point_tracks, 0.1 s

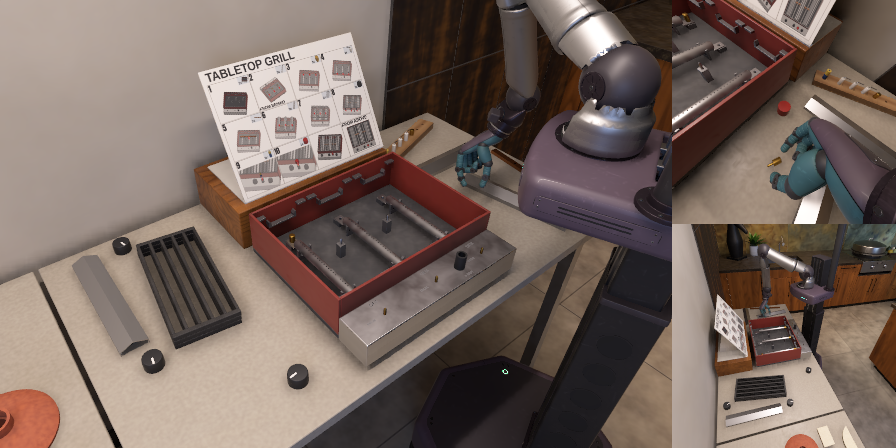R 349 -107 1320, 4 97 23, -78 -11 62, 20, tips 15 22 124, 15 71 125, 7 44 74, -10 40 66, -21 39 60. Base. Camera 833, 1 -77 -64
0: (473.0, 133.3, 1.293)
1: (479.6, 181.5, 1.308)
2: (464.8, 180.5, 1.333)
3: (0.015, 0.022, 0.124)
4: (0.015, 0.071, 0.125)
5: (0.007, 0.044, 0.074)
6: (-0.010, 0.040, 0.066)
7: (-0.021, 0.039, 0.060)
base: (0.000, 0.000, 0.000)

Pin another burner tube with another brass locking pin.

0: (472.5, 135.3, 1.303)
1: (479.7, 183.1, 1.314)
2: (464.0, 182.8, 1.334)
4: (0.015, 0.072, 0.125)
6: (-0.010, 0.041, 0.066)
